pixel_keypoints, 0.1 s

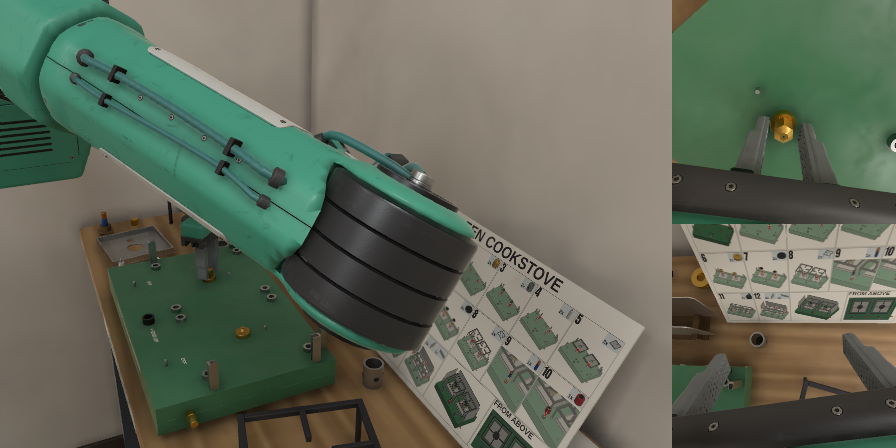R 67 69 897, 42 63 65, 59 36 -72, 110. L -259 91 1282, -3 91 41, -31 38 -87, 29. Base. Camera 717, 3 -91 -42

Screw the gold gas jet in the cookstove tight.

R512491500 L369484500370570510375563490 B500500500
